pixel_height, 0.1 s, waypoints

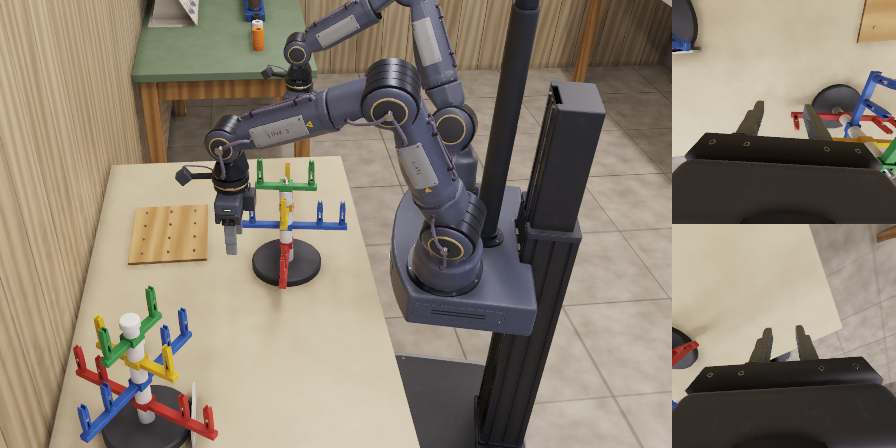R -70 919 1690, 0 100 0, 28 0 96, 33. L -173 864 1139, 0 100 0, 4 0 100, 56. Base. Camera 1071, 2 59 81, 100 -3 0

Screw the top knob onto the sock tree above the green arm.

R297129152500499500500 L210261175500496502500 B500500499
